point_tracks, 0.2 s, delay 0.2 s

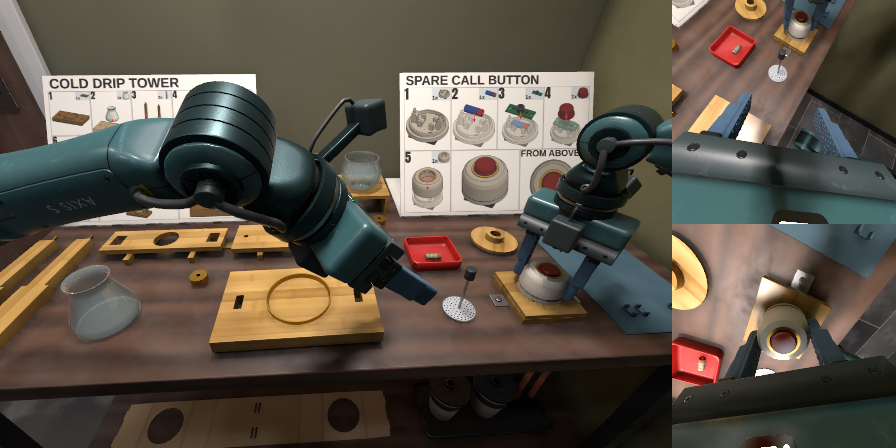R 306 78 455, -1 83 56, 64 44 -64, 57. L 65 42 327, 65 43 62, 39 52 -76, 78. Base. Camera 364, 0 -83 -56
0: (581.3, 206.3, 0.387)
1: (517.4, 262.9, 0.479)
2: (573.8, 291.9, 0.430)
10: (318.1, 210.3, 0.253)
11: (424.4, 294.6, 0.290)
12: (374.0, 236.9, 0.365)
base: (0.000, 0.000, 0.000)

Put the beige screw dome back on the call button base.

0: (581.2, 207.5, 0.389)
1: (525.3, 263.3, 0.482)
2: (566.5, 293.5, 0.430)
10: (318.5, 210.5, 0.253)
11: (424.6, 294.7, 0.290)
12: (374.2, 237.1, 0.365)
